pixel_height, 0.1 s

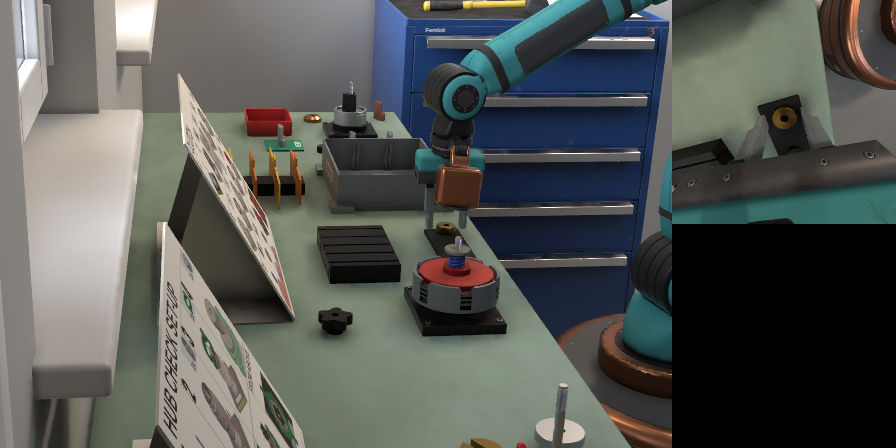R 207 645 1797, 0 100 0, 100 0 7, 46. Base. Camera 676, 1 34 94, 100 -3 0

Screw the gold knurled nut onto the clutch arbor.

R445224023500500500500 B500500500
